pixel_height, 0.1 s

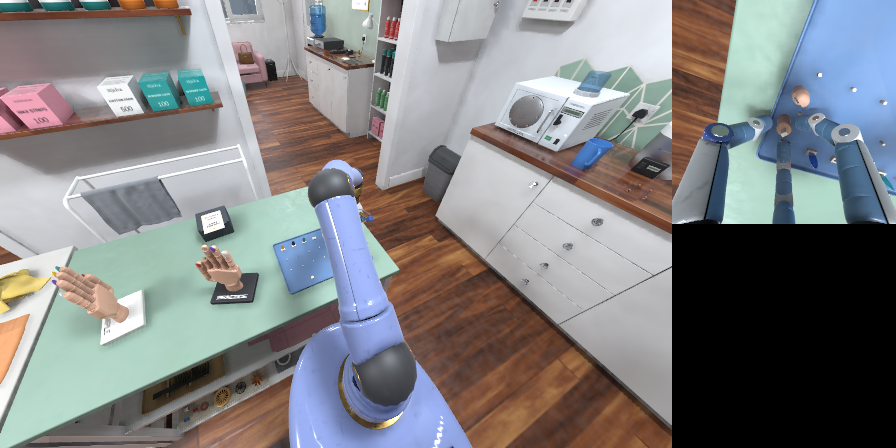R 59 696 641, 0 100 0, -96 0 -29, 31, tips 0 -24 147, 20 12 147, -21 12 147. Base. Camera 732, 0 72 69, 100 0 0

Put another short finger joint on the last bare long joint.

R349228029500500500501i500500500m500500500
